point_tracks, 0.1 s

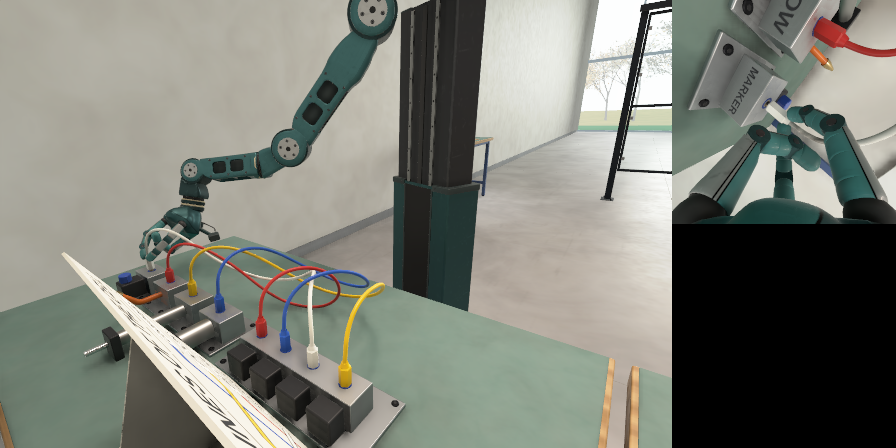R -442 78 818, -42 71 -56, -28 -69 -67, 20, tips 0 29 105, 11 7 153, -11 6 152. Base. Camera 387, -4 -95 -30
0: (183.8, 219.9, 0.886)
1: (155.6, 260.5, 0.832)
2: (144.9, 250.1, 0.805)
3: (0.000, 0.029, 0.105)
4: (0.011, 0.007, 0.153)
5: (-0.011, 0.006, 0.152)
base: (0.000, 0.000, 0.000)

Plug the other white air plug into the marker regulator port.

0: (184.5, 223.8, 0.889)
1: (155.0, 263.0, 0.831)
2: (148.3, 256.7, 0.814)
4: (-0.001, -0.001, 0.146)
5: (0.001, -0.001, 0.146)
